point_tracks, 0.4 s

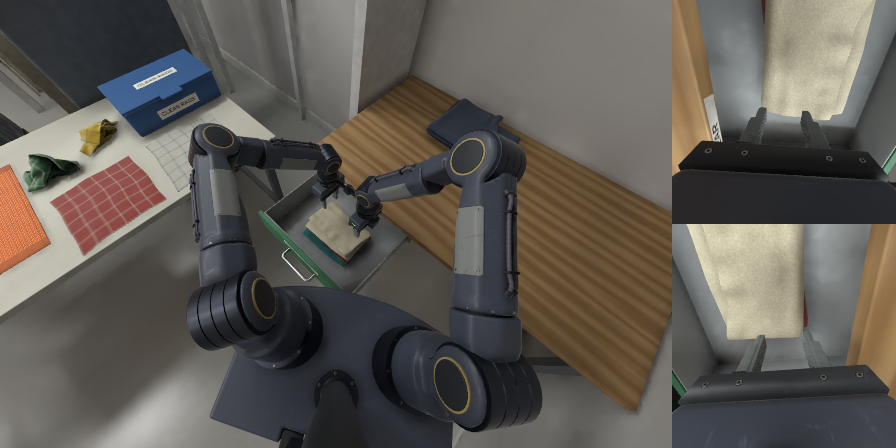R 94 16 892, 0 47 88, 71 -62 33, 50. L -24 -87 947, 1 47 88, -71 63 -33, 48. Base. Head 15 62. Camera 1584, 0 -47 -88
0: (365.5, 210.2, 0.786)
1: (354.9, 234.0, 0.880)
2: (368.3, 221.3, 0.903)
10: (327.6, 179.7, 0.841)
11: (322.0, 205.1, 0.936)
12: (335.0, 194.2, 0.958)
base: (0.000, 0.000, 0.000)
head: (0.262, 1.082)

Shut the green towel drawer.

0: (367.7, 204.8, 0.735)
1: (356.8, 230.2, 0.830)
2: (369.8, 218.1, 0.851)
10: (325.0, 170.7, 0.792)
11: (319.3, 198.3, 0.887)
12: (332.6, 187.4, 0.909)
head: (0.260, 1.081)
